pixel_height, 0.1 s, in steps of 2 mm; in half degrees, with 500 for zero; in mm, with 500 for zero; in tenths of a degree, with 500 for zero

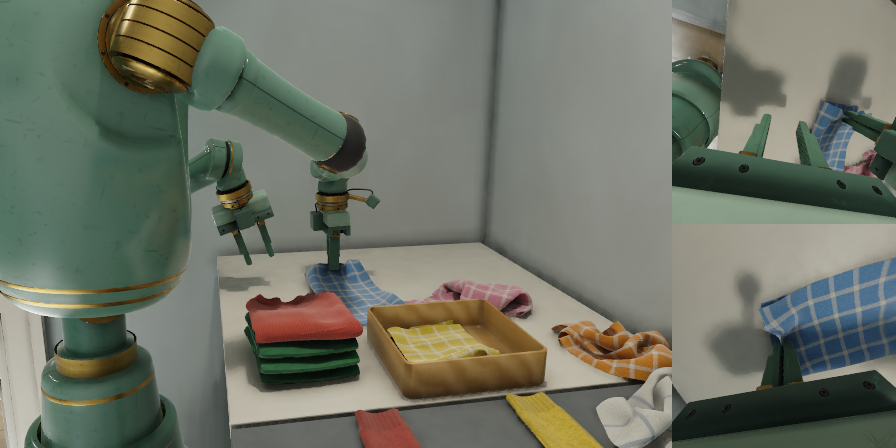R -3 385 1231, 2 100 0, 25 0 -97, 3. L -154 352 1184, 29 94 17, 93 -32 20, 36. Base. Camera 1222, 0 24 97, 100 -1 0

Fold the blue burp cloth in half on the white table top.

R331264416500500500502 L258253435 B500500500
